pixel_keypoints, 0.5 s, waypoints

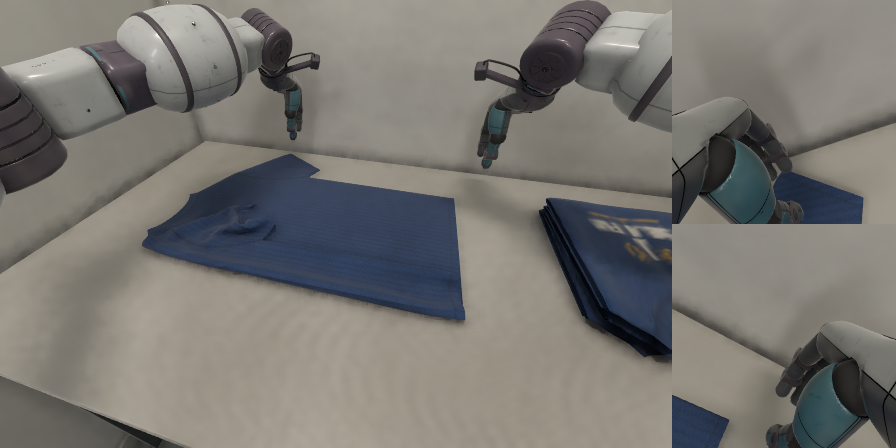R 347 -160 624, -1 77 64, 35 -60 72, 34, tips 21 31 153, 30 85 155, 6 85 154. L -119 -272 773, 0 77 64, 0 64 -76, 36, tips 21 -30 153, 30 -86 155, 6 -86 154. Base. Head 0 40. Camera 1243, 0 -76 -65

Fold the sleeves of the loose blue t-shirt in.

R671310490650401492649387492t500500500i500500500m500500500 L452285492455362489459349498t500499500i500500500m500500500 B515496496
